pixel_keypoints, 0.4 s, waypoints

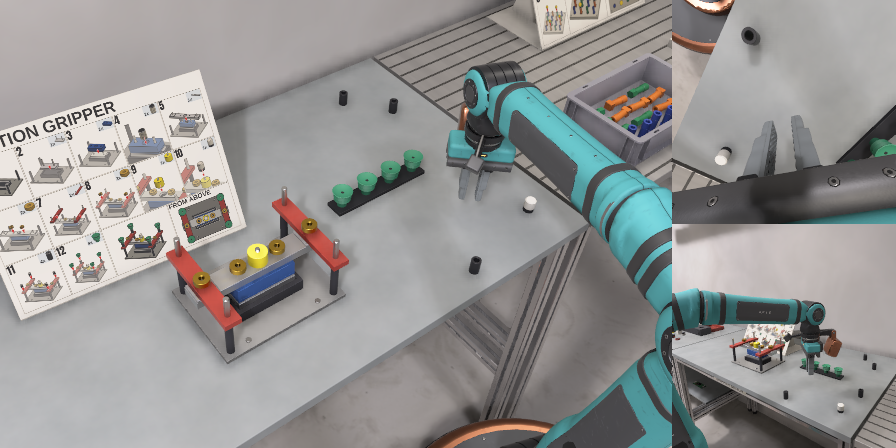R 244 -58 1373, -5 70 71, -99 -10 3, 18. Base. Camera 1031, 4 -70 -72

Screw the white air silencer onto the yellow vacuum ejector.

R709370554706437558681449544
